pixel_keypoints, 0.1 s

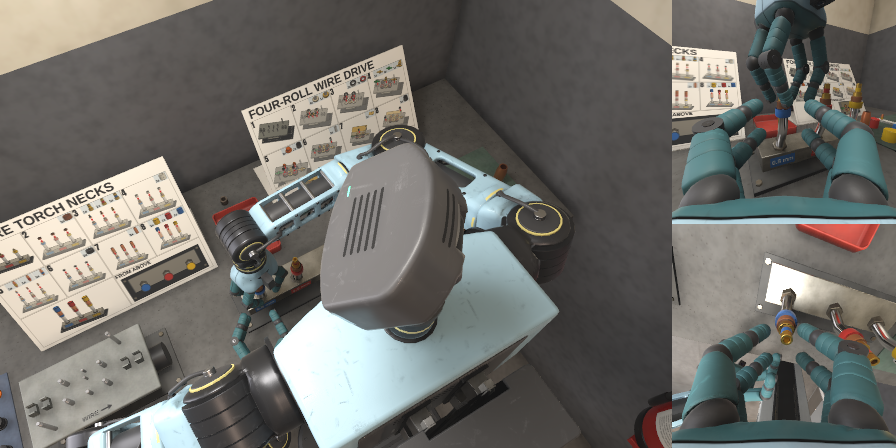R -151 131 1005, 2 50 86, 70 -62 35, 27, tips 18 -21 131, 19 22 131, -19 21 131, -19 -21 131. L -153 192 1001, -11 -95 30, 99 -11 4, 42, tips 19 29 131, 19 -30 132, -19 -29 131, -19 29 131. Base. Camera 1079, -2 -50 -86

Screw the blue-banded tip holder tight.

R416556500417609498435580502i500500500m500499500r500499500 L428733500438638500410643500t500500500i500500500m500500500r500500500 B500500500
